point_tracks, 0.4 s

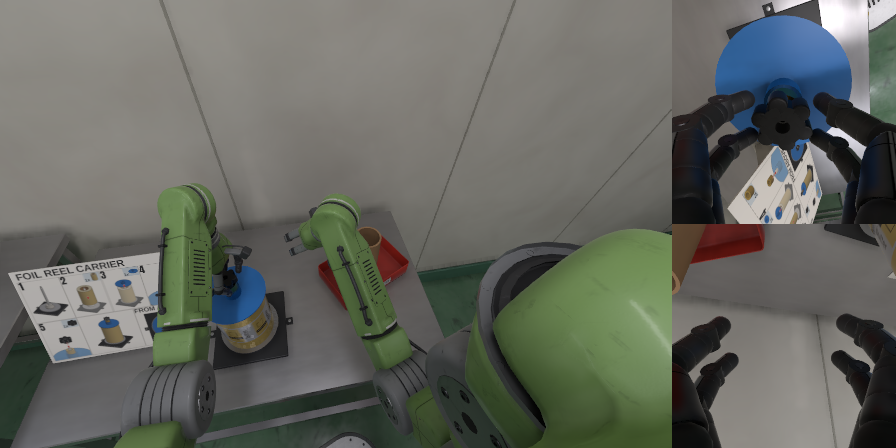R -64 36 766, -26 17 95, -90 33 -30, 89, tips 19 -53 147, 18 53 147, -18 53 147, -18 -52 147. L -270 136 718, 0 67 75, -13 74 -66, 49, tips 19 32 147, 18 -33 147, -18 -32 146, -18 32 146. Base. Camera 926, 0 -67 -75
0: (320.1, 229.9, 0.652)
1: (329.4, 229.8, 0.783)
2: (291.1, 244.0, 0.750)
3: (0.019, -0.053, 0.147)
4: (0.018, 0.053, 0.147)
5: (-0.018, 0.053, 0.147)
6: (-0.018, -0.052, 0.147)
10: (209.6, 249.2, 0.629)
11: (219.6, 290.9, 0.695)
12: (230.2, 266.7, 0.741)
13: (0.019, 0.032, 0.147)
14: (0.018, -0.033, 0.147)
15: (-0.018, -0.032, 0.146)
16: (-0.018, 0.032, 0.146)
base: (0.000, 0.000, 0.000)

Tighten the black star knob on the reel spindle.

0: (320.1, 229.9, 0.652)
1: (329.4, 229.7, 0.783)
2: (291.0, 244.0, 0.750)
6: (-0.018, -0.053, 0.147)
10: (209.6, 248.9, 0.629)
11: (228.8, 287.6, 0.701)
12: (221.3, 269.5, 0.735)
13: (0.019, 0.029, 0.147)
14: (0.018, -0.030, 0.147)
15: (-0.018, -0.031, 0.146)
16: (-0.018, 0.030, 0.147)
